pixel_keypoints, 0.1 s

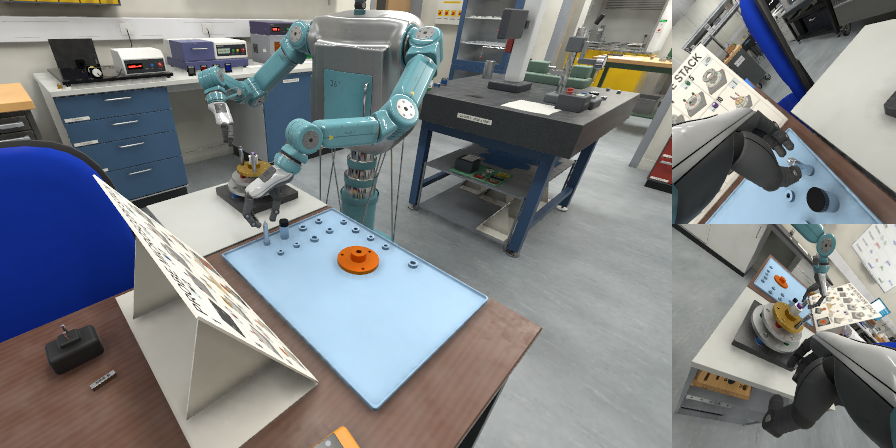R -366 -272 1160, -2 85 53, 39 50 -78, 30, tips 16 16 107, 16 78 108, 6 44 74. L -174 -13 826, -3 84 53, 84 -27 47, 25, tips 15 -27 124, 24 -67 126, 7 -67 125. Base. Camera 514, 3 -85 -53

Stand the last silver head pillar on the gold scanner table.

R388327500392376503394385496t500500500i500500500m500500500 L425430506439492508419500504t500499500i500500500m500500500
